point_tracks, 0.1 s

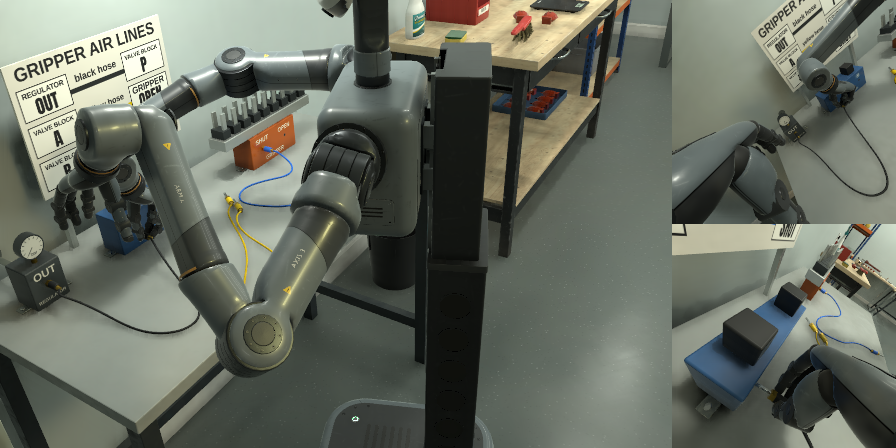R -431 18 1485, -13 90 42, 52 -30 80, 9, tips 17 34 123, 25 60 125, 6 60 124, -13 42 57. L -381 1 1076, 6 85 53, 81 27 -52, 96, tips 17 13 122, 29 -106 123, 6 -107 125, -18 -107 121. Base. Camera 1687, -6 -85 -53
0: (145.1, 182.2, 1.435)
1: (139.6, 233.2, 1.474)
2: (149.3, 229.2, 1.497)
3: (0.017, 0.034, 0.123)
4: (0.025, 0.060, 0.125)
5: (0.006, 0.060, 0.124)
6: (-0.013, 0.042, 0.057)
10: (83.3, 157.4, 1.012)
11: (125.2, 233.1, 1.045)
12: (80.8, 214.2, 1.106)
13: (0.017, 0.013, 0.122)
14: (0.029, -0.106, 0.123)
15: (0.006, -0.107, 0.125)
16: (-0.018, -0.107, 0.121)
base: (0.000, 0.000, 0.000)

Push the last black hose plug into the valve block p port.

0: (141.4, 181.0, 1.441)
1: (137.5, 231.1, 1.484)
2: (144.2, 228.4, 1.500)
3: (0.021, 0.066, 0.109)
4: (0.024, 0.044, 0.118)
5: (0.006, 0.045, 0.117)
6: (-0.013, 0.043, 0.057)
10: (83.4, 157.3, 1.013)
11: (125.3, 233.0, 1.046)
12: (80.9, 214.0, 1.106)
